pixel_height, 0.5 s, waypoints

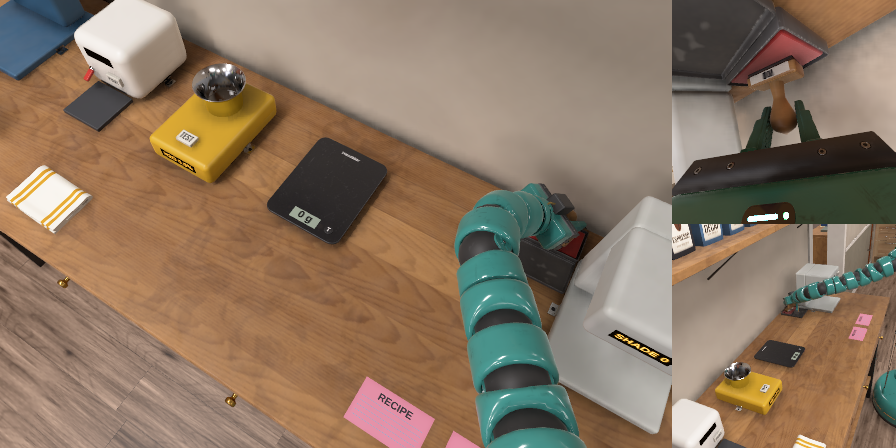R 441 776 464, 80 53 29, -34 0 94, 30. Camera 844, 0 87 50, 100 -1 0

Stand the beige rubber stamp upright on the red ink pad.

R570217064500500500519
